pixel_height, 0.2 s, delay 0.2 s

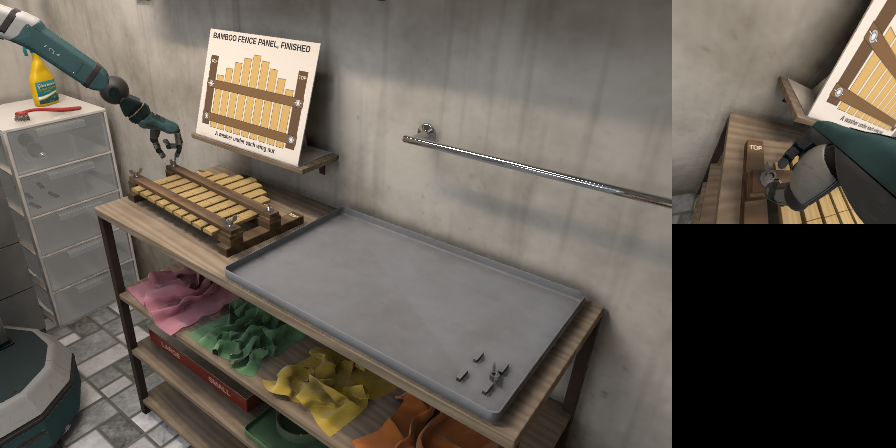R -495 541 1507, -2 99 12, 98 -1 20, 13, tips 15 27 124, 15 66 126, 7 43 74. Base. Camera 650, 0 46 89, 100 0 0

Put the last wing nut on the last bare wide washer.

R163144137500500500500t500500500i500500500m500500500 B500500500
